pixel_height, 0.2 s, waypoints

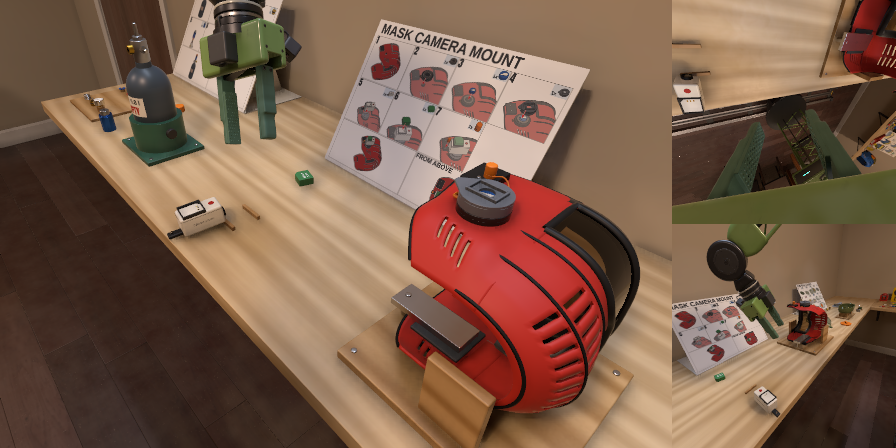R -113 264 555, 8 86 -50, 83 -34 -45, 54. Camera 462, 0 59 81, 100 -1 0

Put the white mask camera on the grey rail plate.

R232147178515510498500
